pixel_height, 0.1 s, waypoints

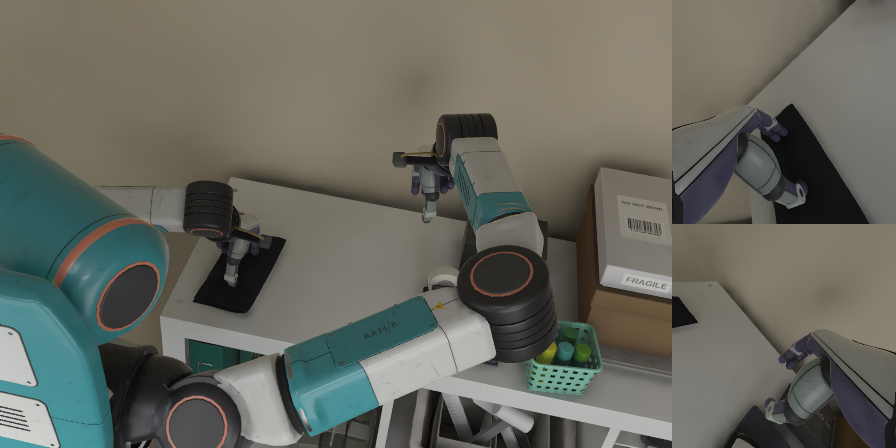R 208 831 1069, 0 100 0, -6 0 100, 54, tips 15 13 122, 24 82 123, 6 82 123, -9 32 78, -18 32 71. L -81 988 1067, 0 100 -1, -26 0 -97, 71, tips 15 -4 122, 24 -90 122, 6 -90 123, -8 -32 78, -18 -32 70. Camera 1004, 5 64 77, 100 -8 0

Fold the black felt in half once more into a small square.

R423200173500500500500t500500500i500500500m500500500r500500499l500500500 L241264012500501500501t500500500m500499500r500500499l500499501
